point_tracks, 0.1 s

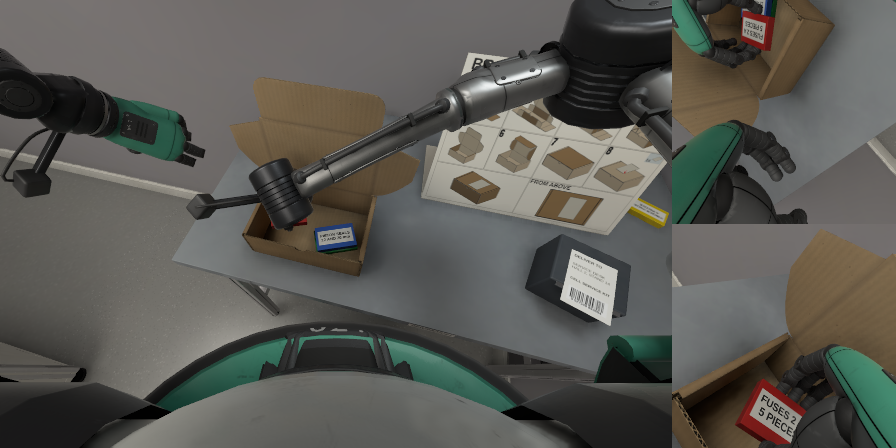R -97 -23 505, -1 50 87, -19 -85 49, 43, tips 15 16 124, 21 74 125, 4 74 125, -12 74 122, -27 71 109. L -307 -138 472, -33 -16 93, -91 -21 -36, 34, tips 15 -22 124, 24 -71 125, 6 -72 125, -10 -40 66, -22 -40 59. Base. Head 0 57. Camera 514, 0 -50 -87
0: (274.6, 170.7, 0.401)
1: (287.8, 224.8, 0.490)
2: (285.0, 198.6, 0.521)
3: (0.015, 0.016, 0.124)
4: (0.021, 0.074, 0.125)
5: (0.004, 0.074, 0.125)
6: (-0.012, 0.074, 0.122)
7: (-0.027, 0.071, 0.109)
10: (148.0, 140.1, 0.360)
11: (154.5, 144.8, 0.463)
12: (187.5, 154.0, 0.482)
13: (0.015, -0.022, 0.124)
14: (0.024, -0.071, 0.125)
15: (0.006, -0.072, 0.125)
16: (-0.010, -0.040, 0.066)
17: (-0.022, -0.040, 0.059)
base: (0.000, 0.000, 0.000)
head: (0.001, 0.999)

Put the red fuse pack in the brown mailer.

0: (280.5, 189.5, 0.444)
1: (291.2, 232.9, 0.537)
2: (289.0, 213.9, 0.560)
3: (0.015, 0.031, 0.122)
4: (0.022, 0.067, 0.125)
5: (0.004, 0.069, 0.124)
6: (-0.012, 0.072, 0.122)
7: (-0.027, 0.070, 0.109)
10: (148.0, 140.1, 0.360)
11: (154.4, 144.8, 0.462)
12: (187.6, 154.0, 0.482)
15: (0.006, -0.072, 0.126)
17: (-0.021, -0.040, 0.059)
